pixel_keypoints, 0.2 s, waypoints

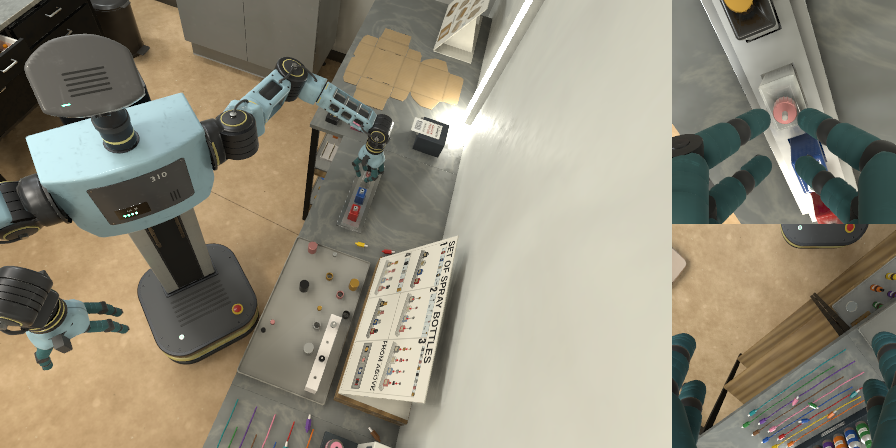R -467 209 741, -13 50 86, 85 -40 35, 112, tips 19 -66 131, 19 66 131, -19 66 131, -19 -66 131. L 105 -175 1395, -13 50 86, 76 60 -23, 17, tips 19 16 131, 19 -17 131, -19 -16 131, -19 16 131. Base. Camera 1198, 13 -50 -86

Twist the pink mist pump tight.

R217639500209694500285642500 L539392499538427503525424495t500501500i500500500m500500500r500500500 B500500500
